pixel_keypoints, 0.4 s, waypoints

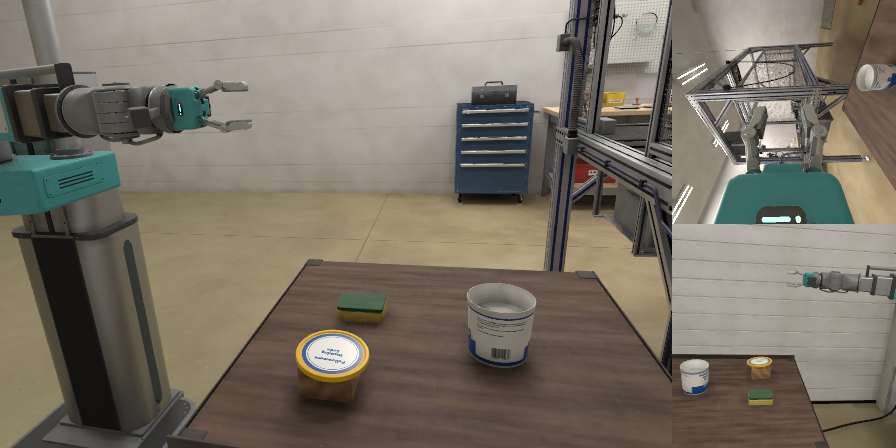R -131 -165 623, 97 2 -23, 5 95 30, 38. Camera 1267, -5 -95 -31

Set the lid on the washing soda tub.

R341428546411397548416455547
